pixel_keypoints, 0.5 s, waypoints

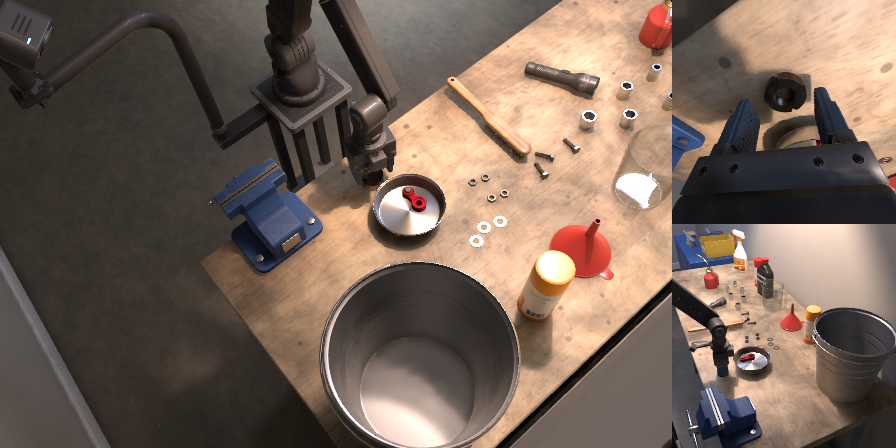R 78 -119 1244, 11 49 86, 91 -40 11, 62. Camera 1067, -10 -49 -87

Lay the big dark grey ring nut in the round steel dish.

R533372517527428517544417514
